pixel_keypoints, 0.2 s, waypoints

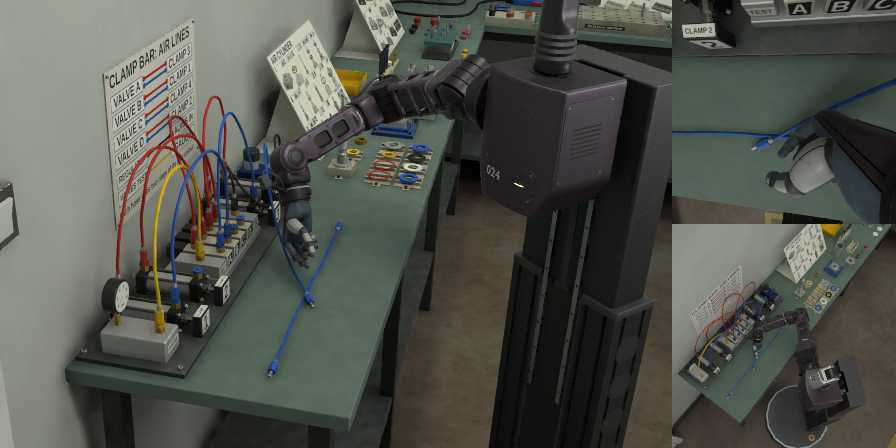R -54 66 1766, 46 71 -53, -33 69 64, 10, tips 12 23 105, 12 55 105, 6 36 62, -8 34 56, -18 33 50. Base. Camera 924, 3 -89 -45

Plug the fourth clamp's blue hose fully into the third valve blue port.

R433500488465554487461571490t500500500i500501500m500500499r500500500l500500500 B500500500
